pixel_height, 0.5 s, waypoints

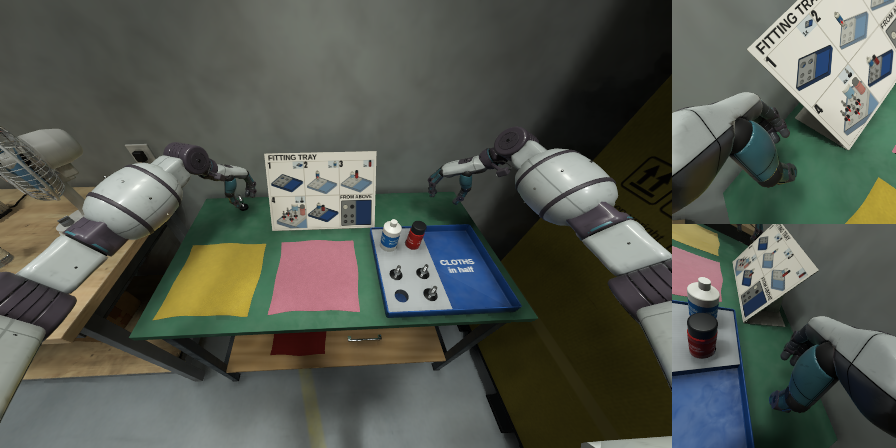R 403 521 652, 0 100 0, -82 0 58, 61, tips 21 17 153, 30 99 155, 6 99 155. L -353 545 668, 0 100 -1, -38 -1 -92, 50, tips 21 -23 153, 33 -93 155, 9 -93 154. Base. Head -3 46. Camera 680, 0 72 70, 100 0 0

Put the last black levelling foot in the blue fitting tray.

R444195160500500500499t500500500i500500500m500500500 L234185126501491500499t500500500m500501500 B500500500 E496498
